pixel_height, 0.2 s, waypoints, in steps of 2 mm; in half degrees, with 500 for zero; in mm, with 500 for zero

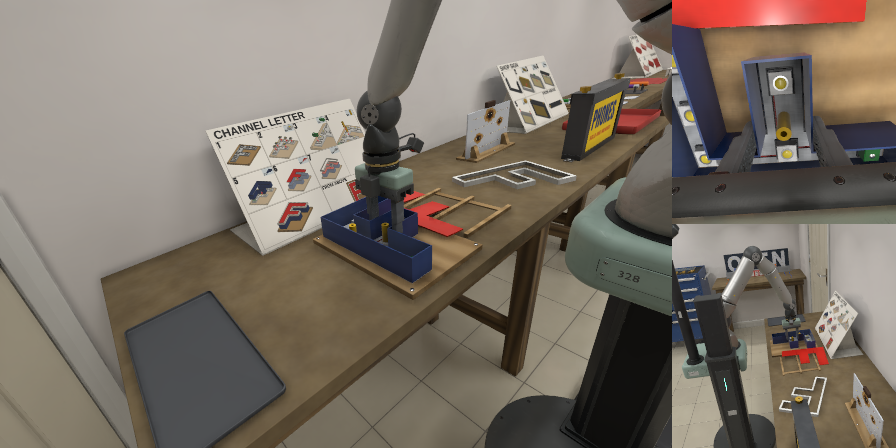R 63 310 597, 0 100 0, 63 0 -78, 53. Camera 1148, -6 44 89, 99 12 0

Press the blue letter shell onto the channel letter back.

R385224418500500500490
